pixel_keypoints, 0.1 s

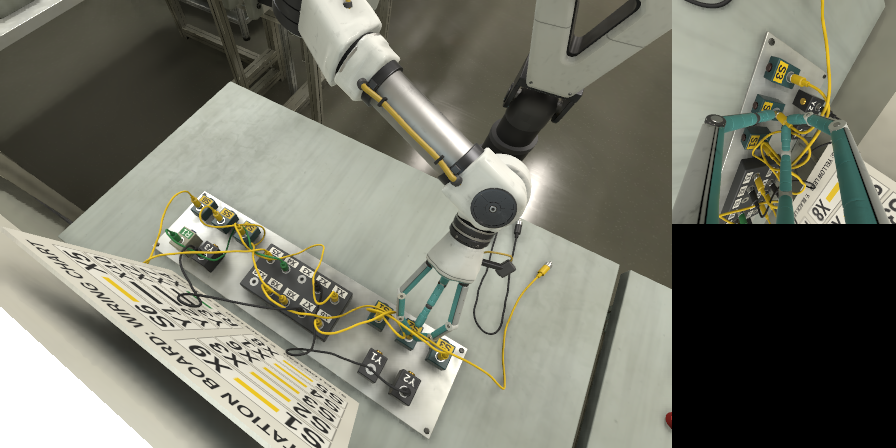R 142 189 589, -27 83 49, -55 29 -79, 17, tips 0 -22 200, 8 7 200, -8 8 200. Base. Camera 688, -2 -46 -89

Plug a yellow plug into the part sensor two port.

R604583512579650502574660522t500500500i494497498m505496499
